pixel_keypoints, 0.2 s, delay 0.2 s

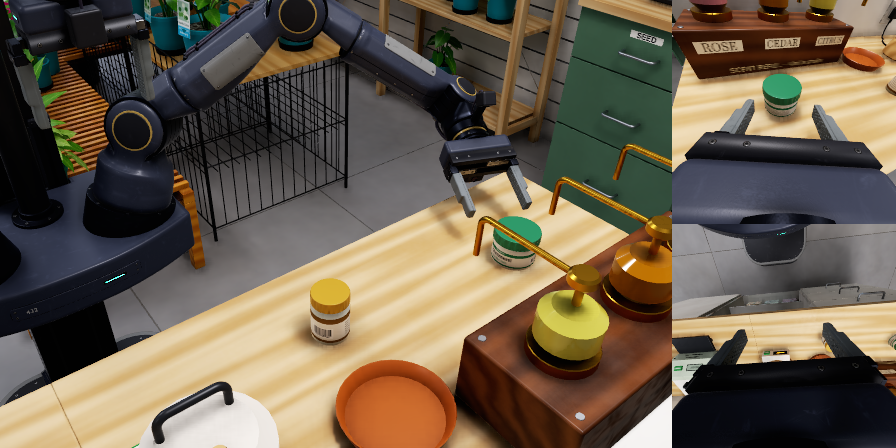R -272 -139 713, 0 80 60, 80 -35 48, 110. L 254 -31 992, 22 83 -51, -97 14 -19, 84. Camera 624, 0 -80 -59

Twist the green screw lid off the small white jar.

R234156500202339500315295500 L635387498630481498690468498
